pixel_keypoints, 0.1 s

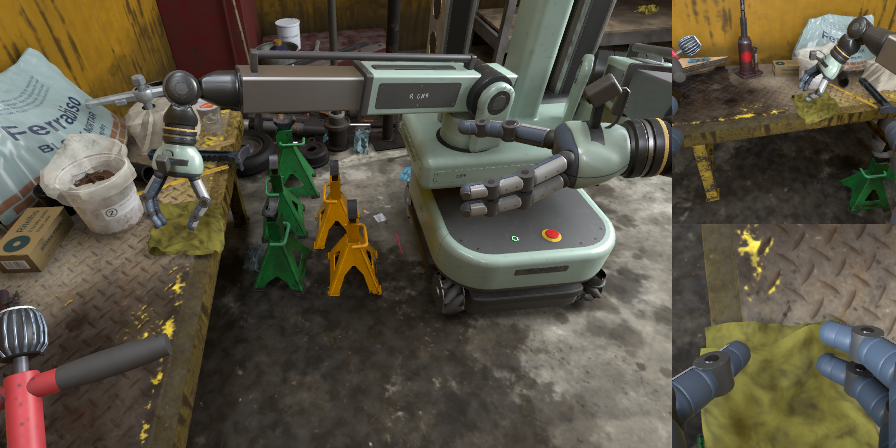R -310 -6 775, -13 97 21, -99 -11 -8, 43, tips 0 -30 145, 12 30 147, -12 29 147. L 157 -74 460, -96 2 29, 20 -67 71, 126, tips 0 75 145, 12 -74 147, -12 -74 147. Camera 1024, -4 -73 -68

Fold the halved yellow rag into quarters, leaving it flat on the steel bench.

R346409497357507489324496504t500500500i500500500m500500500 L753391500
